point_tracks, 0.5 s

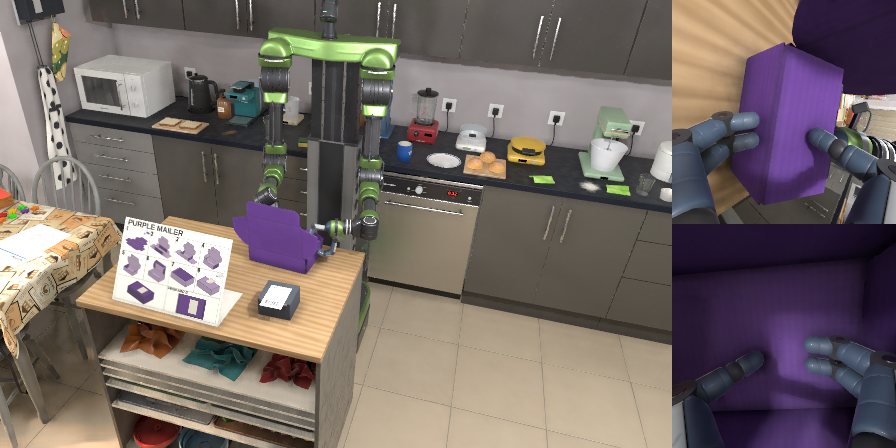R -237 120 2176, -9 94 34, -94 -19 28, 40, tips 0 -29 130, 12 28 131, -12 28 130. L -91 90 2091, -80 56 21, -60 -75 -27, 48, tips 0 33 129, 12 -32 131, -12 -32 131. Base. Camera 1249, 4 -85 -52
0: (279.1, 224.9, 2.135)
1: (284.2, 253.7, 2.167)
2: (270.9, 250.7, 2.184)
3: (0.000, -0.029, 0.130)
4: (0.012, 0.028, 0.131)
5: (-0.012, 0.028, 0.130)
10: (336.1, 228.6, 2.066)
11: (306.6, 239.2, 2.082)
12: (317.2, 252.0, 2.100)
13: (0.000, 0.033, 0.129)
14: (0.012, -0.032, 0.131)
15: (-0.012, -0.032, 0.131)
base: (0.000, 0.000, 0.000)

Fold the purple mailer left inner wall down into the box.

0: (278.7, 227.1, 2.144)
1: (284.9, 255.9, 2.175)
2: (270.3, 252.8, 2.193)
5: (-0.012, 0.041, 0.139)
10: (327.6, 224.3, 2.082)
11: (303.1, 242.5, 2.107)
12: (316.5, 253.1, 2.102)
13: (0.000, 0.033, 0.130)
14: (0.012, -0.033, 0.131)
